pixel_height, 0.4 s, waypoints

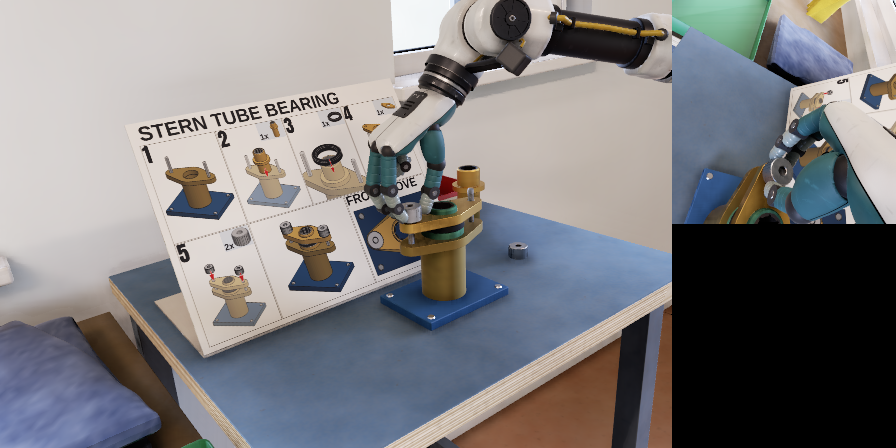R 70 239 687, 1 100 0, -94 1 -35, 19, tips 15 29 124, 24 62 126, 6 64 125, -10 43 56, -22 42 51. Base. Camera 383, -3 34 94, 100 9 0

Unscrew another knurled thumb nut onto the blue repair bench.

R409206144500463500486t501515496i498491497m499494498r500500500l500500500 B500500500
